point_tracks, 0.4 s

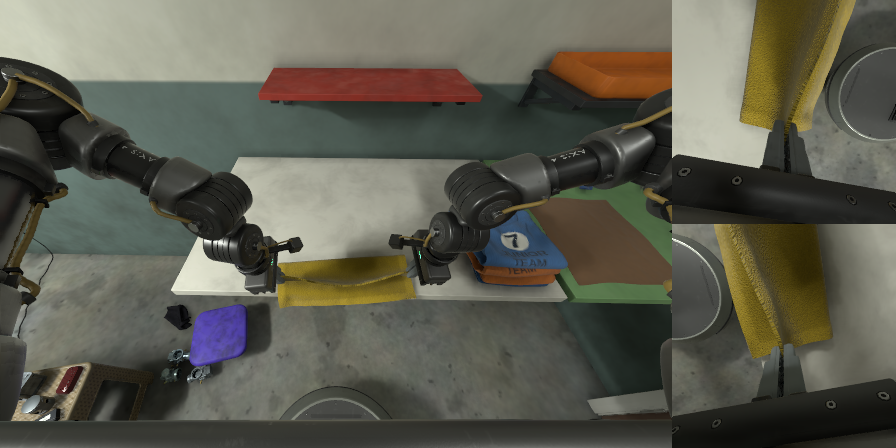R 188 119 595, -11 50 86, -6 -86 50, 3. L -139 132 588, 16 48 86, 6 87 -50, 3. Base. Head 0 49. Camera 1392, 0 -66 -75
0: (433.2, 251.4, 0.493)
1: (411.8, 275.2, 0.590)
2: (409.9, 266.4, 0.601)
10: (256.8, 259.7, 0.485)
11: (278.2, 281.5, 0.582)
12: (278.7, 272.4, 0.594)
base: (0.000, 0.000, 0.000)
head: (-0.002, 0.849)

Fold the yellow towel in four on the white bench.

0: (432.0, 262.5, 0.502)
1: (411.1, 283.4, 0.600)
2: (409.3, 275.0, 0.610)
10: (258.9, 271.0, 0.492)
11: (279.4, 289.1, 0.591)
12: (279.8, 281.1, 0.601)
